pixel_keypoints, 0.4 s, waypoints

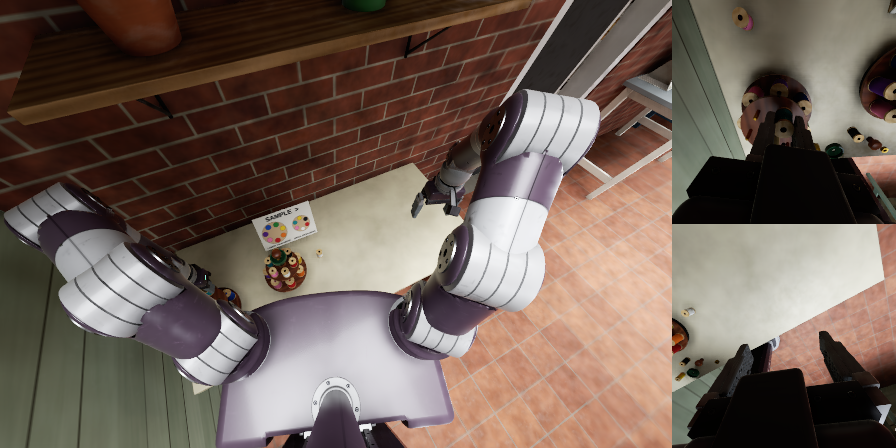R 295 -40 734, 0 51 86, 100 -8 5, 94. L -434 218 785, 0 50 86, 99 -14 8, 26. Base. Camera 1743, 0 -51 -86

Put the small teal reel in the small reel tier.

R608443500 L355582526382596523364600521 B500500500
